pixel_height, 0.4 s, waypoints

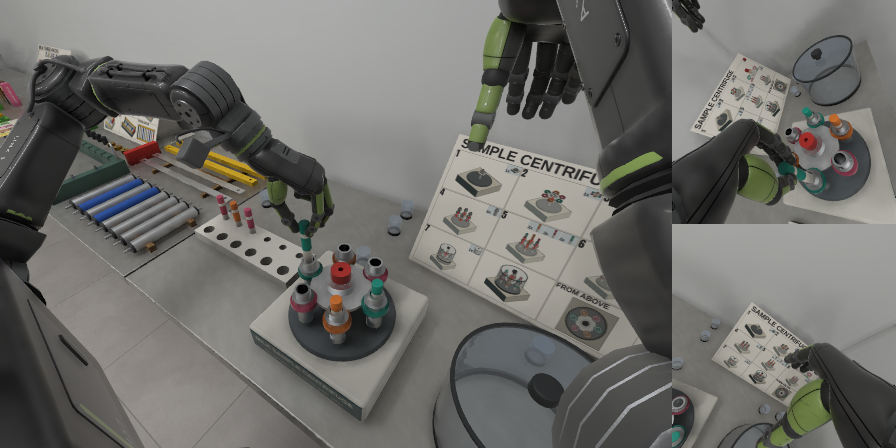R 169 128 328, 0 100 0, 67 0 74, 96, tips 15 -12 123, 21 106 124, 4 106 125, -13 107 122, -28 104 102. L -59 314 390, 2 100 1, -100 2 9, 9, tips 15 -34 124, 24 -56 125, 6 -59 125, -10 -43 56, -22 -42 51. Base. Camera 550, -2 62 78, 100 3 0

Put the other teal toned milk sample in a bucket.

R500119422 L304238208500500501491t501486496i499507497m500507497r500500500l500500500 B500500500
